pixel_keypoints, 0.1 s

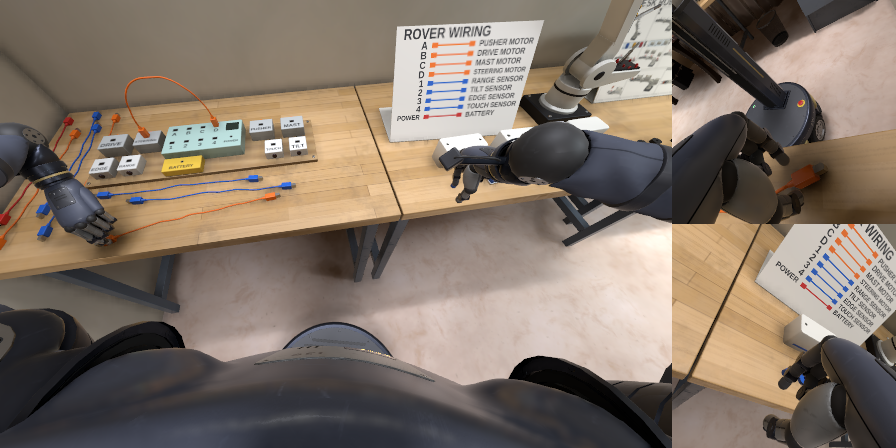R 267 -76 510, 8 51 86, 8 -86 51, 17, tips 15 24 125, 15 69 126, 6 43 74, -10 40 66, -21 39 60. L -566 24 572, -1 51 86, -58 -70 42, 16, tips 15 -25 124, 15 -69 126, 6 -43 74, -10 -41 65, -21 -40 59. Base. Camera 1297, 0 -51 -86

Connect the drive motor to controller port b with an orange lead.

R648380505622456504619436504t500500500i500500500m500500500r500500500l501500499 L211453440263492453267510449t500500500i500500500m500500501r500501501l500501501 B500500500
